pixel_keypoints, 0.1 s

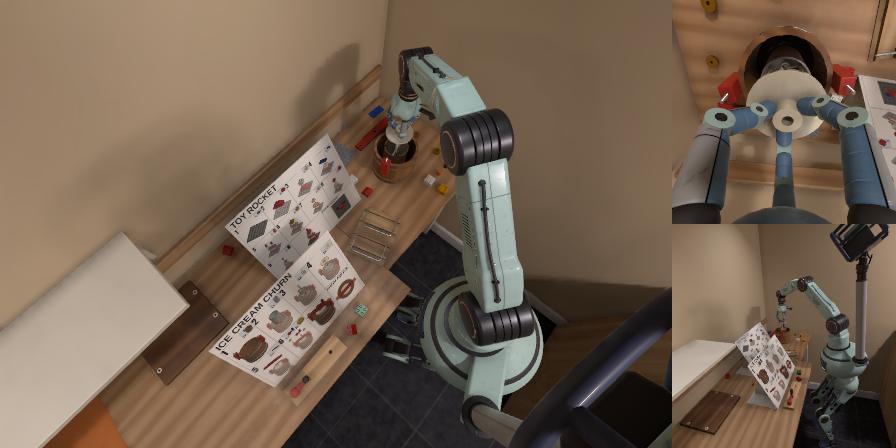R 211 -311 1039, 4 37 93, -90 42 -13, 24, tips 0 -17 146, 20 12 146, -17 10 146. Base. Camera 1861, -4 -37 -93

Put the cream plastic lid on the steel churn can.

R568321510567357508559362510t500513494i483490492m516491491 B500500500
